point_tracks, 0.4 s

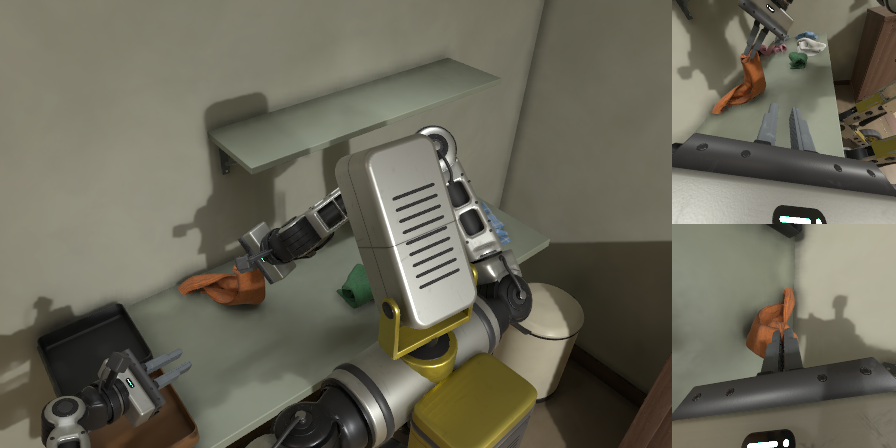R -193 87 1141, -61 31 73, -57 -81 -13, 4. L -277 244 966, 59 -24 77, 65 71 -27, 17. Base. Camera 917, 0 -80 -60
0: (272.8, 248.8, 1.054)
1: (246.0, 269.1, 1.143)
2: (239.2, 259.9, 1.140)
10: (117.5, 393.5, 0.873)
11: (184.3, 369.2, 0.961)
12: (172.2, 352.7, 0.971)
base: (0.000, 0.000, 0.000)

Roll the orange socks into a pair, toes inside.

0: (285.7, 265.5, 1.052)
1: (263.2, 287.9, 1.145)
2: (257.4, 280.2, 1.144)
10: (117.4, 393.4, 0.873)
11: (184.2, 369.1, 0.961)
12: (172.1, 352.6, 0.971)
